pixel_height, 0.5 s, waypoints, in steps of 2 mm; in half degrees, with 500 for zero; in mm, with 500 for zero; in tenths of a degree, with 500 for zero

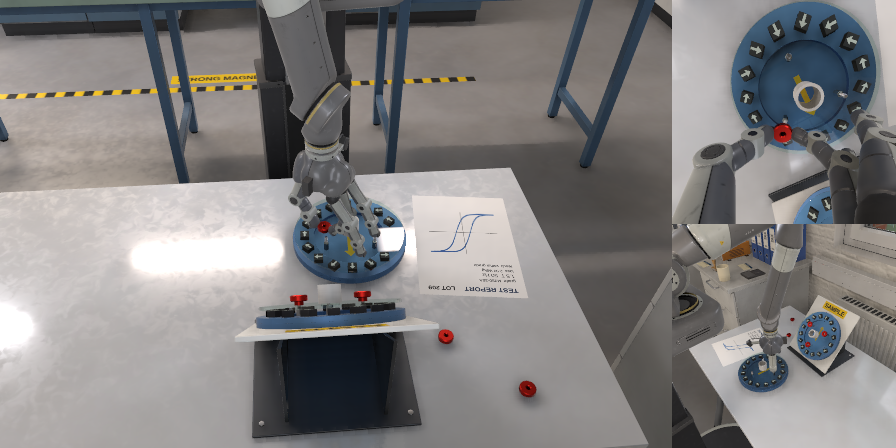R -19 779 829, 2 100 0, 88 -2 -47, 22, tips 0 -25 175, 30 96 176, 0 20 178, -30 94 177. Base. Camera 1600, 0 69 73, 100 -1 0

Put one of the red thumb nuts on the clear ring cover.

R325227404500500500485t500506498i500500500m500490496r500500500 B500500500
